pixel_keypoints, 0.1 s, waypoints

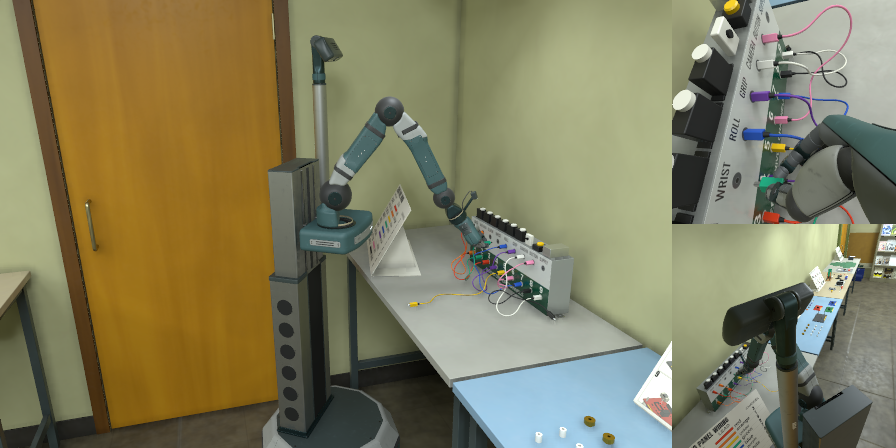R 540 65 1949, 67 33 67, 12 83 -54, 0, tips 15 39 123, 16 59 124, 7 45 62. Base. Camera 812, -3 -95 -30

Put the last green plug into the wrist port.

R633509501649522501651529501t504515494i503483493m500501499 B500500500
